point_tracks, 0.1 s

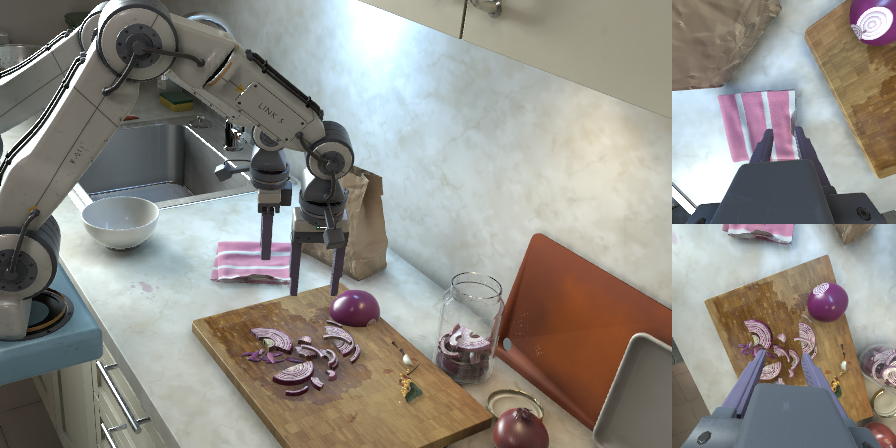R -34 98 1234, -10 82 57, 99 1 15, 51. L -131 43 1476, -9 85 52, 10 53 -84, 30. Camera 780, 8 -89 -45
0: (319.6, 222.7, 1.166)
1: (290.2, 286.0, 1.229)
2: (335.6, 285.9, 1.240)
10: (267.5, 190.0, 1.413)
11: (264.9, 253.8, 1.455)
12: (264.2, 238.8, 1.497)

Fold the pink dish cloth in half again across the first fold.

0: (319.6, 222.6, 1.166)
1: (290.2, 285.9, 1.229)
2: (335.6, 285.8, 1.240)
10: (262.4, 213.8, 1.397)
11: (259.9, 272.8, 1.455)
12: (259.0, 254.1, 1.493)
